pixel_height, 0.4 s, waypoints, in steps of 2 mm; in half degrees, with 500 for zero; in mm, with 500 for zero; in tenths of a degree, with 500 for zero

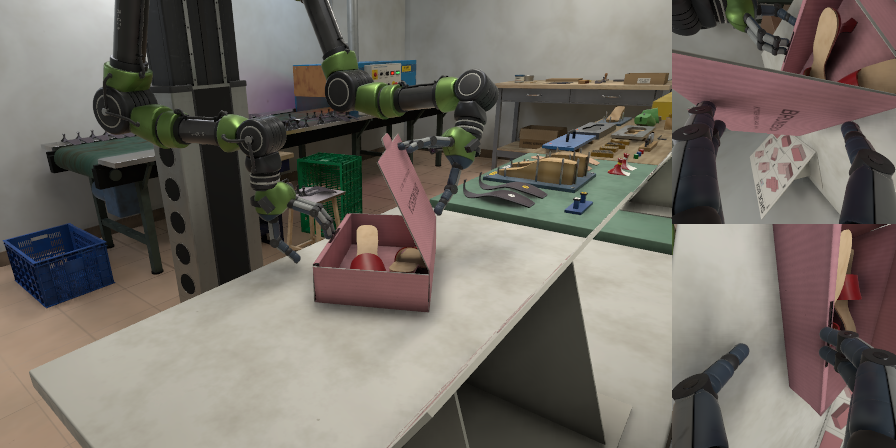R -65 356 873, 61 78 -15, 75 -63 -19, 78, tips 0 -48 146, 12 47 147, -12 47 147. L 169 235 898, -72 41 -56, 46 88 6, 126, tips 0 74 145, 12 -80 145, -12 -74 147. Base. Camera 1213, -1 34 94, 100 4 0

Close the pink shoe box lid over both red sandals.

R311244427501500502497t500500500i500498501m500498500 L424188480508518487500t500500500i500501500m500500500 B500500500
